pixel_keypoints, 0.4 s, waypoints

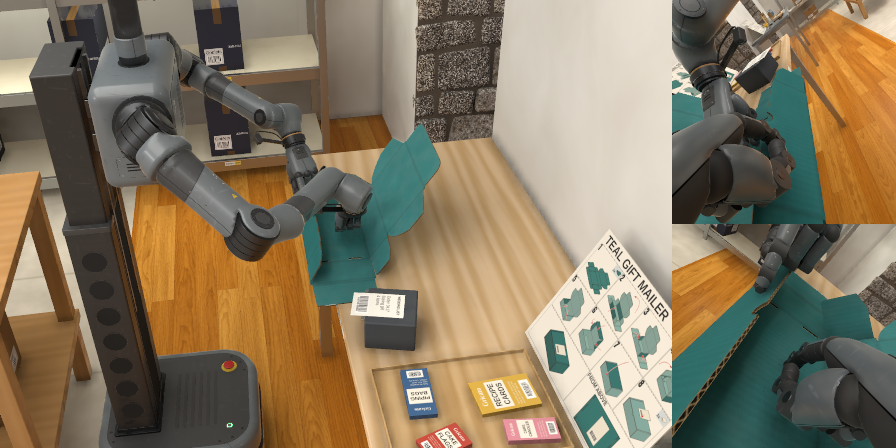R 25 35 2051, 2 84 55, -6 -55 84, 0, tips 35 77 95, 30 110 120, 6 40 65, -13 38 59. L -90 -75 2146, 10 89 45, -40 -38 83, 0, tips 35 -77 94, 29 -109 121, 6 -40 65, -13 -38 59. Base. Camera 2021, -3 -82 -57

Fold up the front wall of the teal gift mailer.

R507464504508528501508522501t500500500i499489503m500500501r500500500 L447380514449435519451440520t500499500i500502501m500500501r500501501
